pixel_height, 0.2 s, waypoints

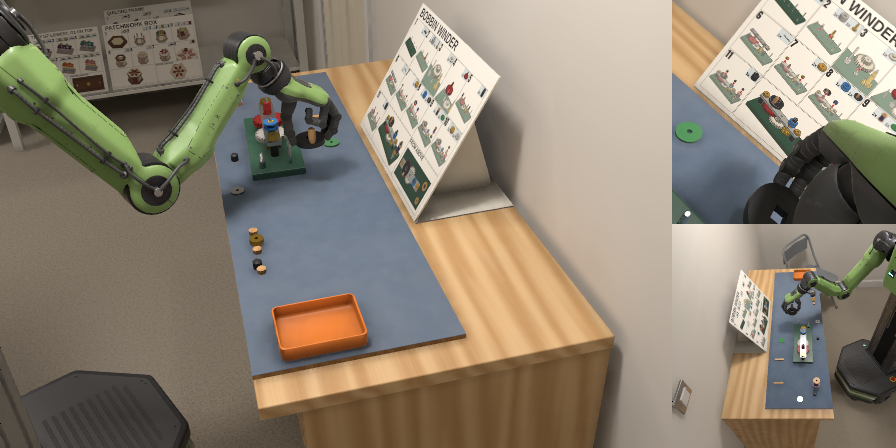R -93 669 1323, 0 100 0, 93 0 36, 51, tips 16 13 124, 25 79 126, 6 79 125, -10 42 56. Base. Camera 780, -4 55 83, 100 6 0

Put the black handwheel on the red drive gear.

R299119121500489500486t502530494i498485498m500485496r500500500 B500500500
